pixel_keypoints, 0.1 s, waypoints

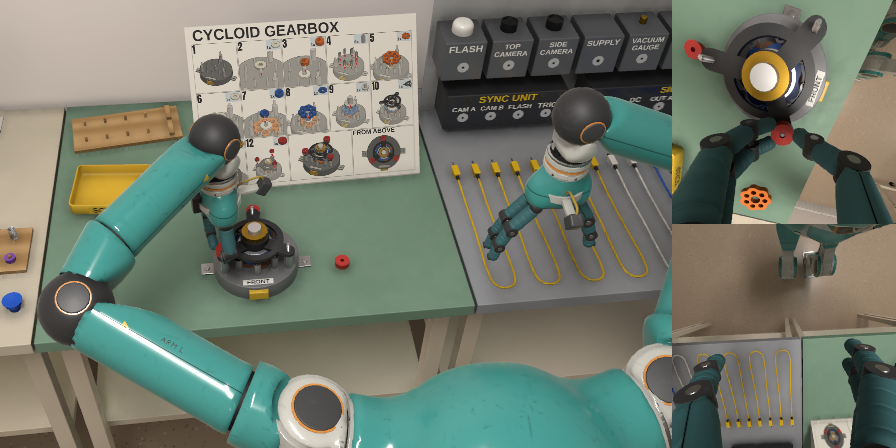R 299 27 1204, -4 69 72, -99 7 -12, 126, tips 0 -75 146, 12 74 147, -12 74 147. L -183 38 1330, -5 67 74, 36 71 -61, 17, tips 0 17 145, 12 -17 146, -12 -16 146. Base. Camera 1081, 4 -69 -72

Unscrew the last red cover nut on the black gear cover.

R721437500 L386454503394535508382531494t500485494i500511496m500512496 B500500500
